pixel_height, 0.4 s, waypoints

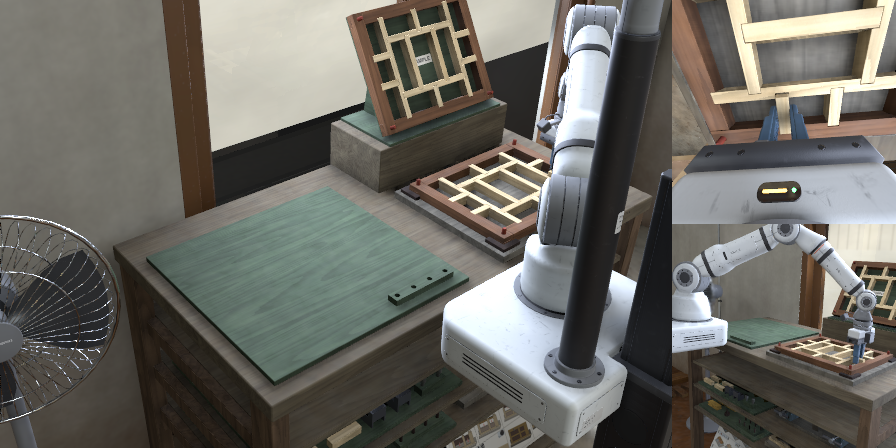R 566 947 1714, -3 100 -3, -62 0 78, 15. Camera 996, 1 54 84, 100 -1 0

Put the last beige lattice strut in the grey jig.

R557172046504500495485
